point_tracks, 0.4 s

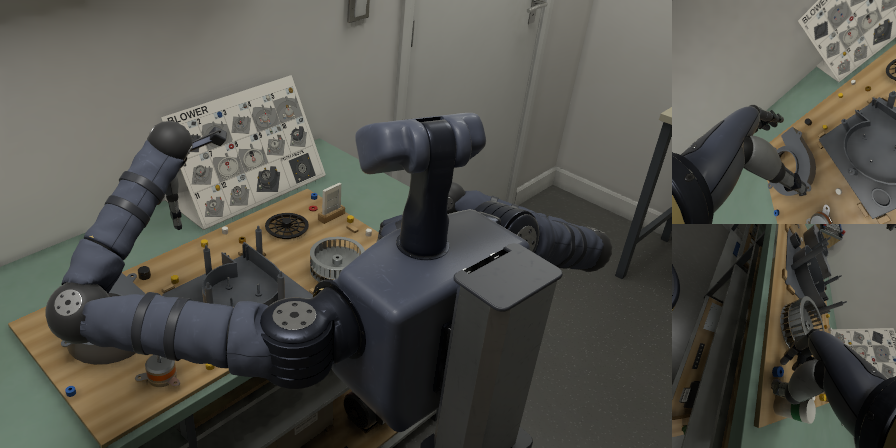R 132 84 1680, -12 59 80, -95 15 -26, 15, tips 15 25 124, 15 68 125, 6 44 74, -10 40 66, -21 39 59. L -334 -28 1357, -2 82 57, 62 46 -64, 96, tips 15 12 123, 21 -106 124, 4 -106 125, -13 -107 122, -28 -104 102. Base. Camera 1050, 2 -82 -57
0: (400.2, 229.1, 1.584)
1: (397.1, 256.9, 1.685)
2: (383.3, 259.4, 1.676)
3: (0.015, 0.025, 0.124)
4: (0.015, 0.068, 0.125)
5: (0.006, 0.044, 0.074)
6: (-0.010, 0.040, 0.066)
7: (-0.021, 0.039, 0.059)
10: (154.4, 154.1, 1.289)
11: (176.4, 222.4, 1.320)
12: (148.7, 195.7, 1.394)
13: (0.015, 0.012, 0.123)
14: (0.021, -0.106, 0.124)
15: (0.004, -0.106, 0.125)
16: (-0.013, -0.107, 0.122)
17: (-0.028, -0.104, 0.102)
base: (0.000, 0.000, 0.000)

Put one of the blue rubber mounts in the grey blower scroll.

0: (400.1, 230.2, 1.585)
1: (396.0, 258.1, 1.685)
2: (384.3, 260.2, 1.678)
3: (0.015, 0.030, 0.124)
4: (0.015, 0.064, 0.125)
7: (-0.021, 0.040, 0.059)
10: (154.4, 154.1, 1.288)
11: (176.4, 222.4, 1.320)
12: (148.7, 195.7, 1.394)
